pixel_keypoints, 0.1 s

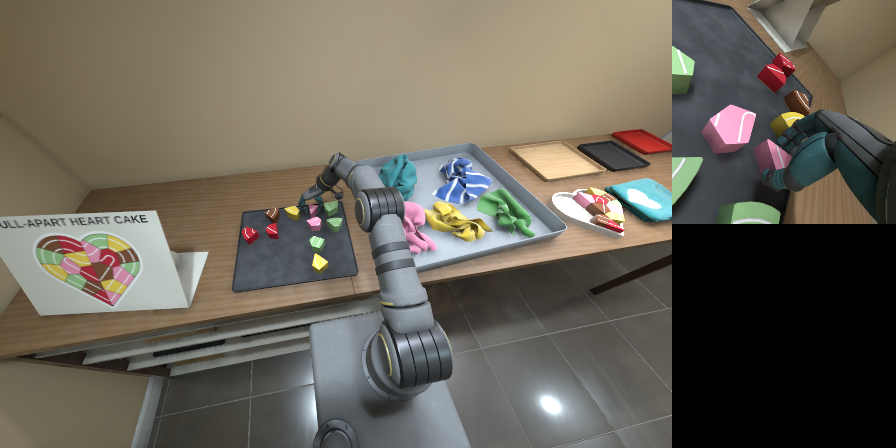R -91 -57 859, 0 62 78, -100 6 -5, 35, tips 13 15 104, 18 63 106, 4 63 105. Base. Head -10 52. Camera 677, 0 -62 -79

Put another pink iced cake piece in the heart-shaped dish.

R473441500482476500470477501t500500500i500498500m500498500 B500500500
